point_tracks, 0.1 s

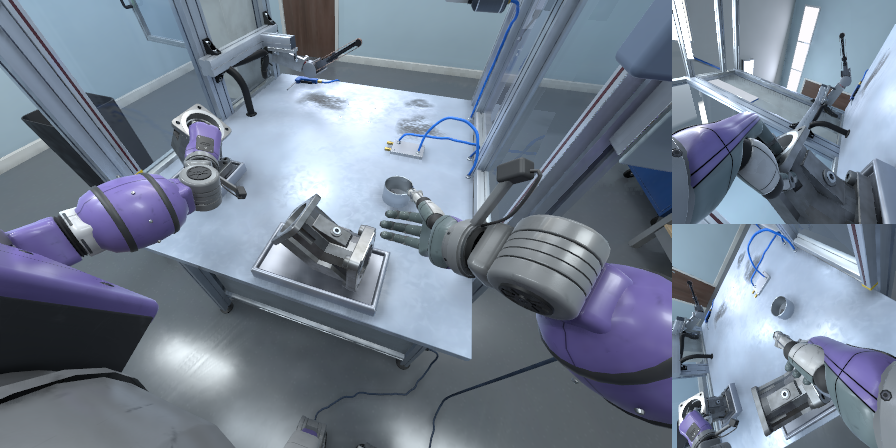R 62 -12 404, -87 -20 44, 45 4 89, 0, tips 64 95 80, 23 80 105, 5 84 111, -13 79 106. L -332 -201 653, -54 -16 83, -18 98 7, 7, tips 18 -33 123, 18 -56 123, 5 -55 125, -12 -60 121. Camera 530, 0 -64 -77
0: (456.6, 231.2, 0.351)
1: (372.2, 214.8, 0.395)
2: (376.1, 215.6, 0.413)
3: (0.064, 0.095, 0.080)
4: (0.023, 0.080, 0.105)
5: (0.005, 0.084, 0.111)
6: (-0.013, 0.079, 0.106)
10: (211.7, 139.0, 0.554)
11: (204.2, 149.5, 0.654)
12: (205.7, 138.8, 0.652)
13: (0.018, -0.033, 0.123)
14: (0.018, -0.056, 0.123)
15: (0.005, -0.055, 0.125)
16: (-0.012, -0.060, 0.121)

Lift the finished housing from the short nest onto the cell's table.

0: (456.9, 232.3, 0.351)
1: (372.3, 215.7, 0.395)
2: (376.2, 216.4, 0.413)
3: (0.064, 0.095, 0.081)
4: (0.023, 0.080, 0.104)
5: (0.004, 0.084, 0.111)
10: (202.9, 128.2, 0.540)
11: (198.4, 141.5, 0.642)
12: (199.1, 133.4, 0.640)
13: (0.019, -0.067, 0.107)
14: (0.020, -0.039, 0.116)
15: (0.005, -0.045, 0.120)
16: (-0.012, -0.055, 0.119)
